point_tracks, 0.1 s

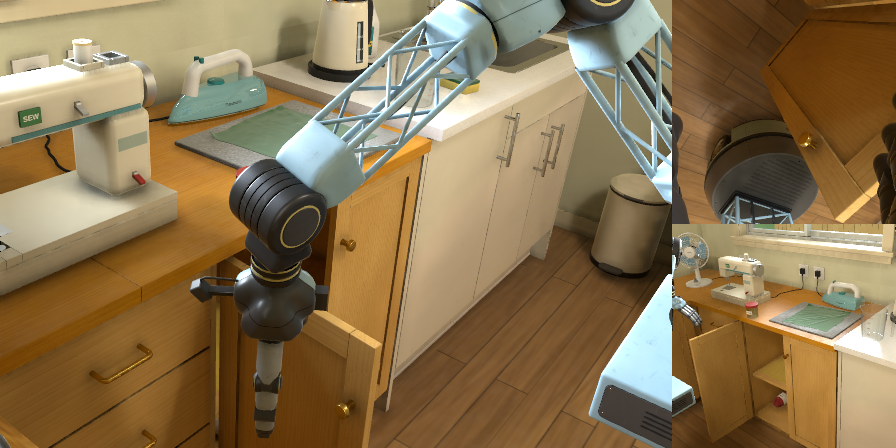R -85 187 983, -8 75 66, 5 -66 75, 152, tips 0 -92 176, 30 90 178, 0 90 178, -30 91 178. Camera 1499, 8 -88 -47
0: (273.9, 301.7, 0.904)
1: (264.5, 416.1, 0.919)
2: (278.9, 313.4, 1.048)
3: (0.000, -0.092, 0.176)
4: (0.030, 0.090, 0.178)
5: (0.000, 0.090, 0.178)
6: (-0.030, 0.091, 0.178)

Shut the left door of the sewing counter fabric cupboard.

0: (274.1, 332.0, 0.926)
1: (264.6, 443.6, 0.940)
2: (278.9, 340.3, 1.070)
3: (0.000, -0.093, 0.176)
4: (0.030, 0.091, 0.178)
